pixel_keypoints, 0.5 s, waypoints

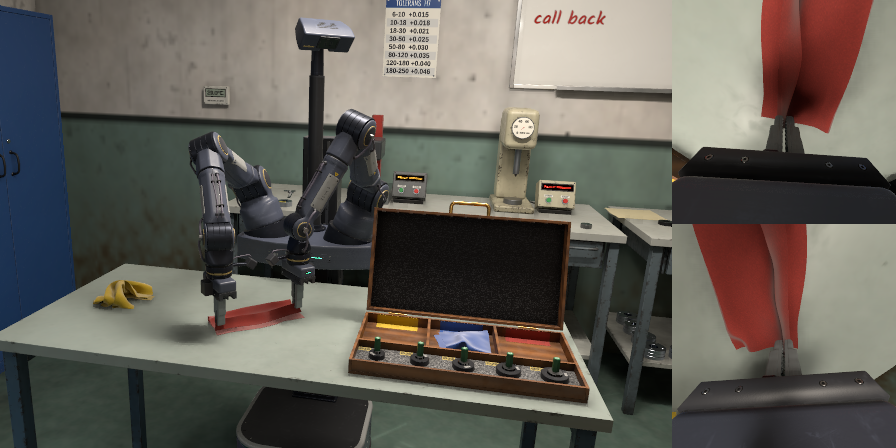R -303 249 1454, -4 97 24, 56 22 -80, 2. L -110 224 1582, -4 97 24, -56 -22 80, 4. Base. Camera 636, 3 -97 -24

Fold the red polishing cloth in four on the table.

R380552505380615503382618507 L458534502456593500460596505 B500500500
